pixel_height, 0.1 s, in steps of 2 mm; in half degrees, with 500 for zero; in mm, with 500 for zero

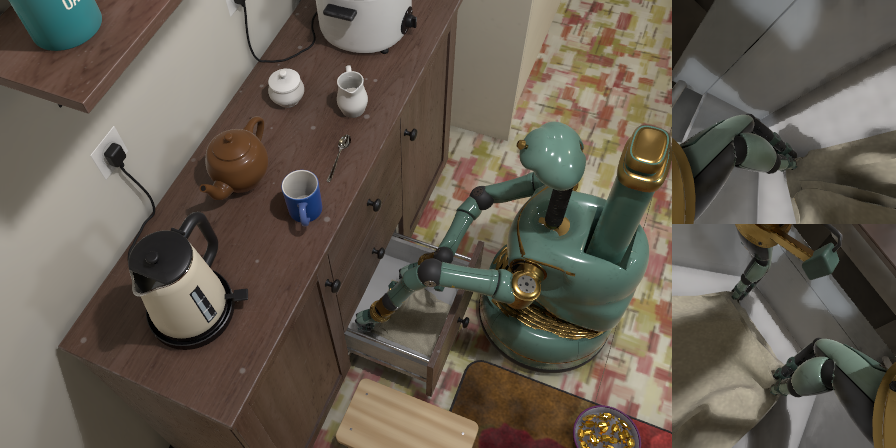R 46 1919 1008, -1 100 -1, -98 0 21, 0, tips 11 33 106, 19 40 105, 3 43 106. L -82 1944 885, 14 99 0, 99 -14 1, 0, tips 11 -35 105, 17 -43 106, 3 -43 106. Camera 2068, -8 84 54, 100 10 0

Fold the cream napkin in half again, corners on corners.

Rt503515495i497492497m501496497 L368324064500500500519t502514499i500486499m500488499
